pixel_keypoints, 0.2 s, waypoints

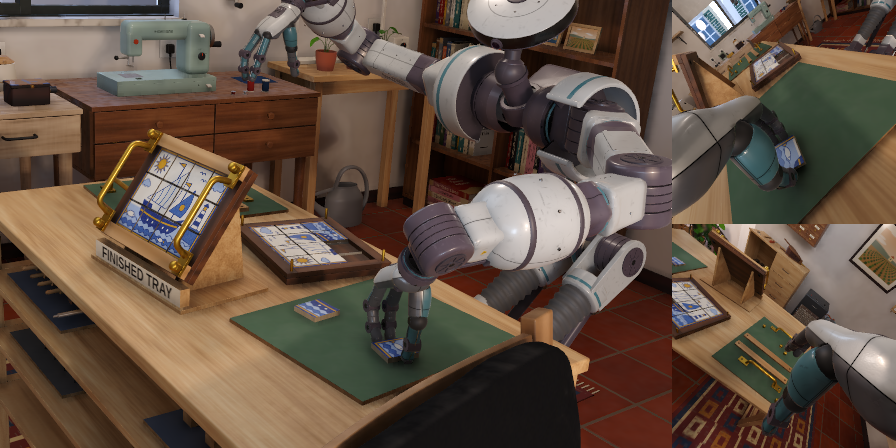R -156 -375 2286, -8 94 33, -73 17 -66, 119, tips 21 -14 152, 30 130 154, 6 130 155. L 98 190 1508, -8 94 33, 43 33 -84, 54, tips 21 -20 153, 30 -94 154, 6 -95 155. Base. Camera 693, 8 -94 -32

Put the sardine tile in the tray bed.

R439200500t500500500i500500500m500500500 L568561499568675503550651495t500494499i500504500m500502499 B500500500
